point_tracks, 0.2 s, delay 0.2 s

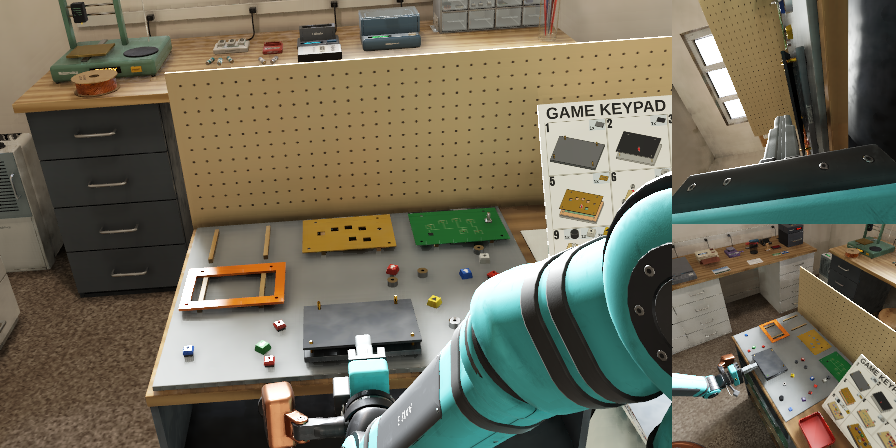R 38 168 967, -4 -49 87, 6 87 49, 0. Base. Camera 1412, -6 -87 -49
0: (369.8, 406.7, 0.862)
1: (362.4, 338.8, 0.962)
2: (363.0, 350.1, 0.972)
base: (0.000, 0.000, 0.000)

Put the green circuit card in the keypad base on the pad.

0: (368.0, 394.1, 0.877)
1: (360.9, 328.5, 0.977)
2: (361.5, 339.7, 0.987)
